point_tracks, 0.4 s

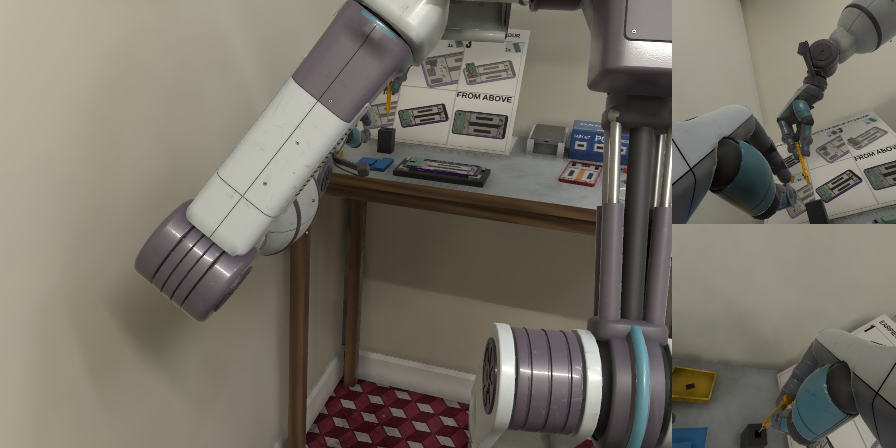R 122 -310 1560, -15 93 32, -69 -33 64, 0, tips 22 46 153, 25 67 155, 9 56 78. L 58 -199 1460, 43 5 90, 1 100 -6, 0, tips 22 -45 154, 25 -71 155, 9 -55 93. Base. Camera 1254, 3 -93 -37
0: (400.2, 26.0, 1.521)
1: (393.7, 82.8, 1.554)
2: (387.0, 81.0, 1.567)
3: (0.022, 0.046, 0.153)
4: (0.025, 0.067, 0.155)
5: (0.009, 0.056, 0.078)
10: (338.2, 115.4, 1.351)
11: (363.1, 131.0, 1.459)
12: (363.0, 121.3, 1.460)
13: (0.022, -0.045, 0.154)
14: (0.025, -0.071, 0.155)
15: (0.009, -0.055, 0.093)
base: (0.000, 0.000, 0.000)

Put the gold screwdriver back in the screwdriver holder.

0: (400.4, 27.4, 1.523)
1: (394.0, 84.2, 1.555)
2: (387.2, 82.3, 1.568)
3: (0.025, 0.064, 0.147)
4: (0.028, 0.049, 0.147)
5: (0.009, 0.056, 0.079)
10: (338.1, 115.5, 1.351)
11: (363.0, 131.1, 1.459)
12: (362.9, 121.2, 1.460)
14: (0.024, -0.071, 0.156)
